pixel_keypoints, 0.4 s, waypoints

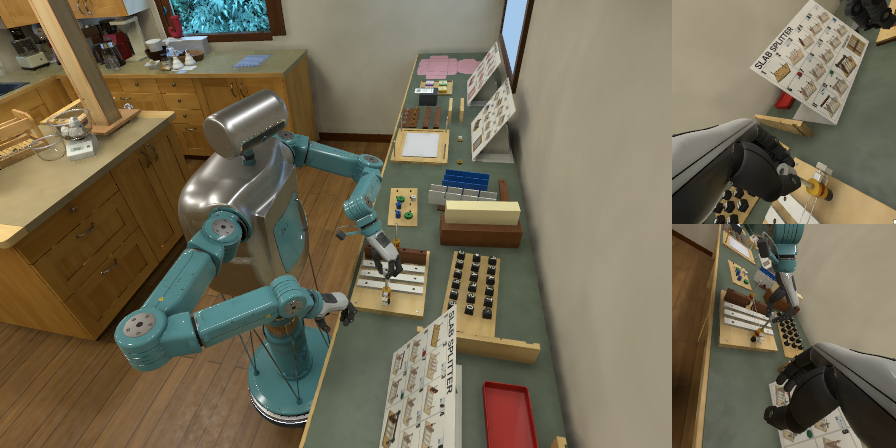R -1 254 985, 10 77 63, 86 -38 34, 33, tips 15 23 124, 22 71 125, 4 71 125. L 150 148 1171, 9 78 62, -74 -37 57, 11, tips 16 -33 124, 21 -58 125, 4 -60 125. Base. Camera 1893, -9 -77 -63

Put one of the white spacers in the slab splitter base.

R494601500492653501506641499t500500500i500500500m500500500 L548531506546572503551577508t501482494i499511496m500507497 B500500500
